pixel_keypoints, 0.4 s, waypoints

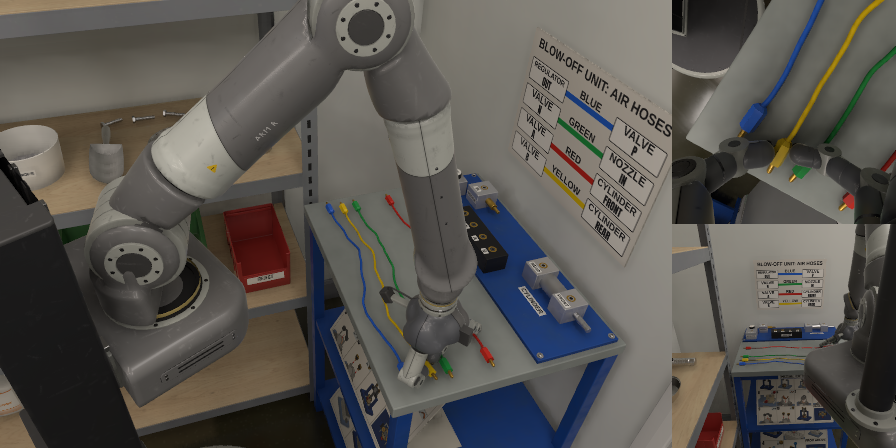R 164 255 1036, 2 74 67, 62 -54 57, 14, tips 0 -22 157, 30 123 158, 0 16 158, -30 122 159. Base. Camera 870, 1 -77 -64

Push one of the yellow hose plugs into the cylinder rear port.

R601616477595678493602668482t500506499i500491507m500493498r500492507
